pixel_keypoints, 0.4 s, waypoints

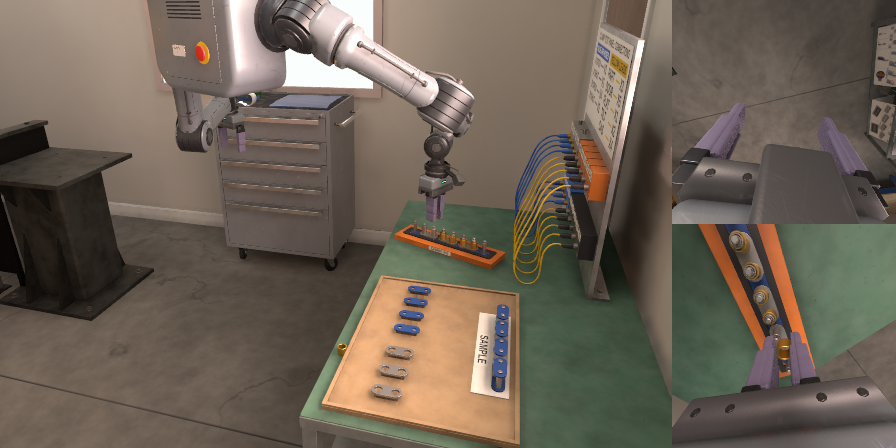R 280 -24 1503, 2 91 41, -74 29 -60, 18. L -384 -290 1970, 2 91 41, 73 26 -63, 94. Base. Camera 1539, -2 -91 -41

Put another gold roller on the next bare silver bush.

R601429510600486507596490513 L393335500406386500388379500 B500500500
